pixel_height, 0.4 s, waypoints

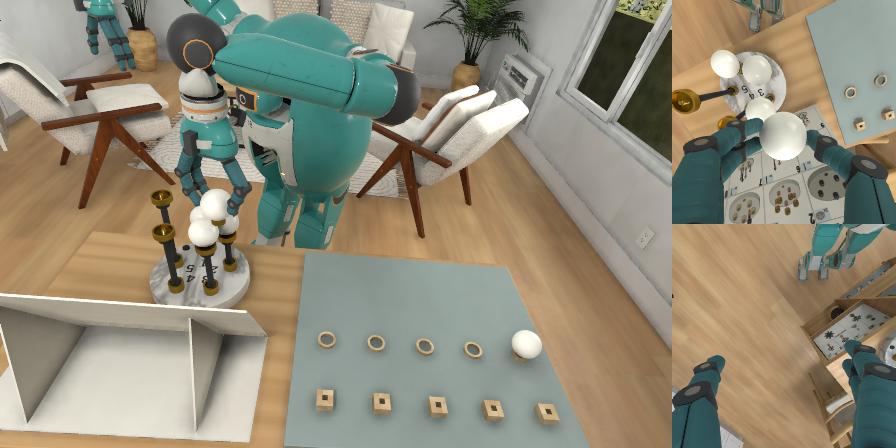R -525 321 1002, 0 100 0, 80 0 -61, 126, tips 0 -75 146, 12 74 147, -12 74 147. L -156 376 515, 0 100 1, 89 0 -46, 44, tips 0 31 145, 12 -30 146, -12 -30 146. Base. Camera 646, 6 62 78, 100 -10 0

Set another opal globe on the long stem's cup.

R109055324500500500500 L161190268499463500486t500488497i500510498m500509498 B500500500
